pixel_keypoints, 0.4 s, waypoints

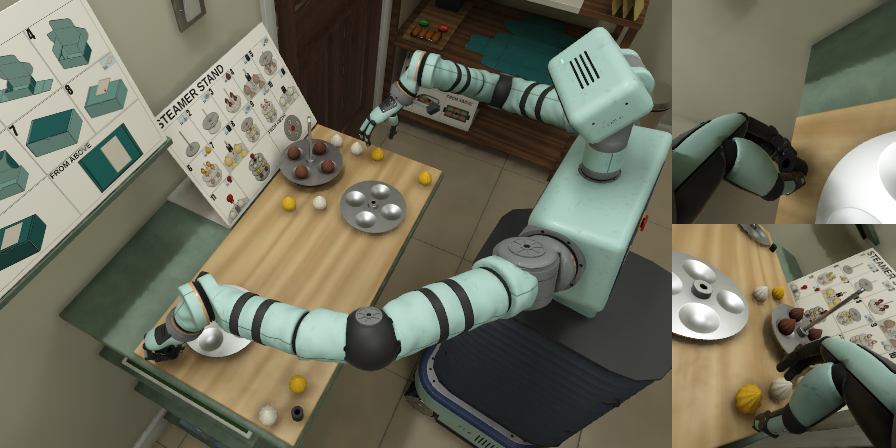R 110 -217 1231, -1 59 81, -96 23 -18, 50, tips 12 8 105, 20 71 105, 5 70 106. L -317 245 938, -1 59 80, 96 -23 18, 14, tips 13 -26 104, 20 -54 105, 5 -52 105. Base. Camera 1795, 1 -59 -81

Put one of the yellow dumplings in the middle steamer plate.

R547318498553370497530378498t500500500i500500500m500500500 L336580498357624498346629500t501489496i499506498m500506498 B501500501
